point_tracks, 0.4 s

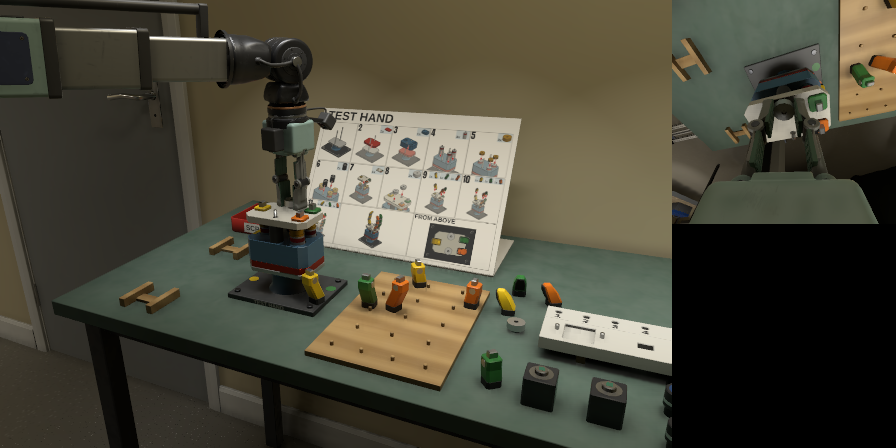R -75 -43 967, 2 94 34, 76 21 -61, 25. Base. Camera 456, -2 -94 -35
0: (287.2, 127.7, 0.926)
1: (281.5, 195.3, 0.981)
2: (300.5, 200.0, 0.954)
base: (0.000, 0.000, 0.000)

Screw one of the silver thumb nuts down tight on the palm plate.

0: (286.8, 126.3, 0.927)
1: (288.4, 194.7, 0.977)
2: (292.6, 197.9, 0.959)
